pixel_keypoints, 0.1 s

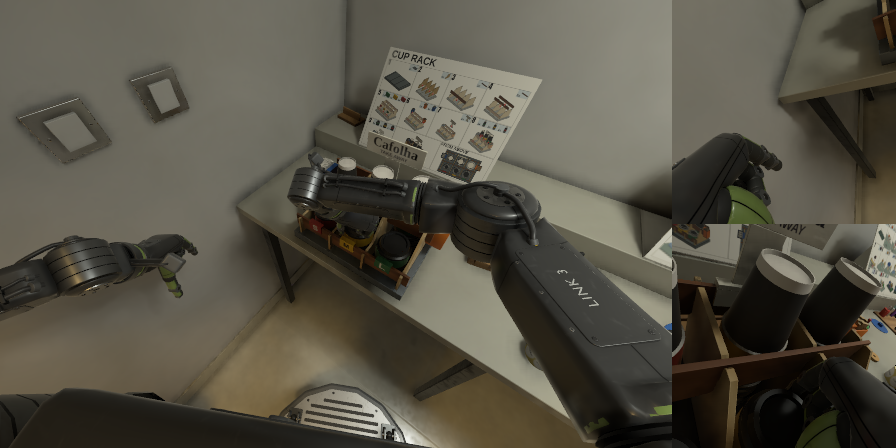R 58 10 649, 3 51 86, 99 -12 3, 49, tips 15 5 125, 16 92 127, 6 45 63, -10 43 56, -22 42 51. L -333 103 569, 0 64 77, 3 77 -64, 61, tips 15 5 125, 15 -99 126, 6 -43 74, -10 -40 66, -21 -39 60. Base. Head 8 50. Camera 601, 0 -64 -77

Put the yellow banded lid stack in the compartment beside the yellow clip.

R524464502511508502532504501t501510500i500491501m500500500r500500500l500500500 L321519500345591504356547497t501501500m500500500l500500499 B500500500
